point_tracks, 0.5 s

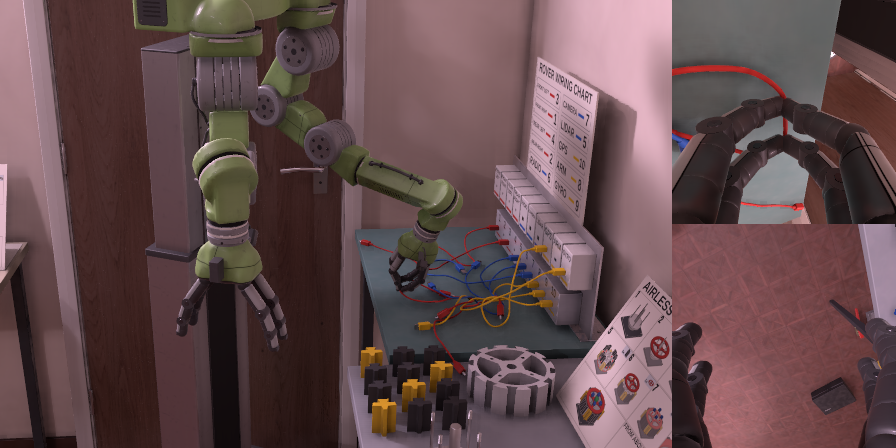R -158 160 1289, -1 93 37, 96 12 -27, 126, tips 18 -74 147, 18 74 147, -18 74 147, -18 -74 147. L 155 139 2041, -32 76 56, -95 -28 -15, 0, tips 17 2 146, 18 -5 147, -18 -4 147, -18 4 147. Base. Camera 918, 1 -93 -37
0: (227.8, 256.4, 1.245)
1: (186.8, 321.9, 1.308)
2: (276.0, 336.3, 1.269)
3: (0.018, -0.074, 0.147)
4: (0.018, 0.074, 0.147)
5: (-0.018, 0.074, 0.147)
6: (-0.018, -0.074, 0.147)
10: (418.5, 243.6, 1.973)
11: (395.8, 280.0, 2.039)
12: (403.6, 282.2, 2.042)
13: (0.017, 0.002, 0.146)
14: (0.018, -0.005, 0.147)
15: (-0.018, -0.004, 0.147)
16: (-0.018, 0.004, 0.147)
base: (0.000, 0.000, 0.000)

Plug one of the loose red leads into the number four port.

0: (227.6, 256.2, 1.245)
1: (186.6, 321.8, 1.308)
2: (275.9, 336.1, 1.269)
10: (412.9, 242.4, 1.976)
11: (386.7, 275.6, 2.044)
12: (394.2, 278.1, 2.049)
13: (0.019, -0.027, 0.126)
14: (0.018, 0.036, 0.115)
15: (-0.018, 0.037, 0.113)
16: (-0.018, -0.037, 0.113)
